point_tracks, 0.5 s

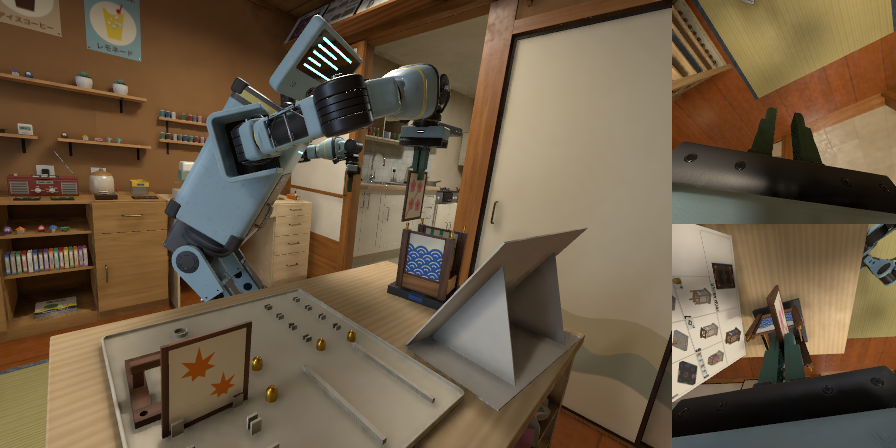R 212 -125 791, -10 98 19, -78 -19 59, 4. L 67 -173 1523, -9 98 20, -3 -20 98, 20. Base. Camera 360, 9 -98 -19
0: (424.4, 126.5, 0.769)
1: (421.5, 175.0, 0.784)
2: (412.8, 174.1, 0.798)
10: (350.8, 163.9, 1.499)
11: (348.1, 188.0, 1.543)
12: (348.6, 188.7, 1.504)
base: (0.000, 0.000, 0.000)

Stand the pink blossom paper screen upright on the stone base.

0: (428.0, 132.9, 0.864)
1: (424.9, 175.9, 0.881)
2: (418.3, 175.2, 0.893)
10: (350.7, 163.6, 1.499)
11: (348.1, 187.7, 1.542)
12: (348.7, 188.4, 1.503)
